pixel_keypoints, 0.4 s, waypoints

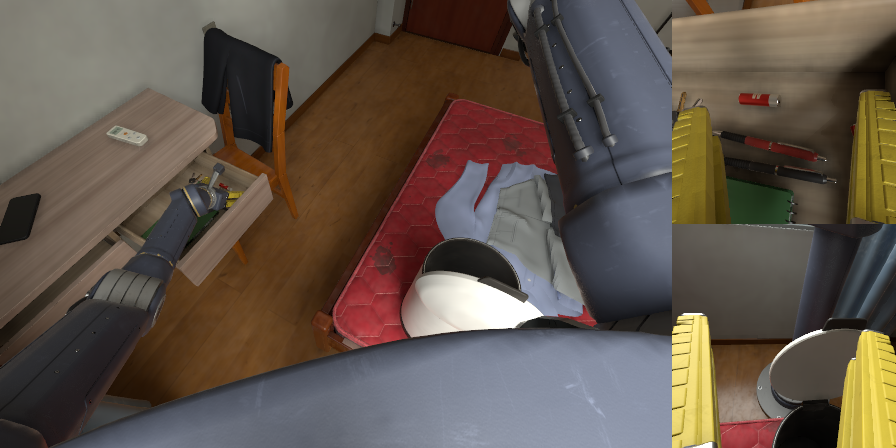R 433 46 458, -59 78 -23, -80 -50 34, 110. L -370 -114 1039, 8 -24 97, 94 35 1, 110. Camera 848, 0 -55 -84

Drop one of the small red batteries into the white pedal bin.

R813454500 L373460497408463497372441498
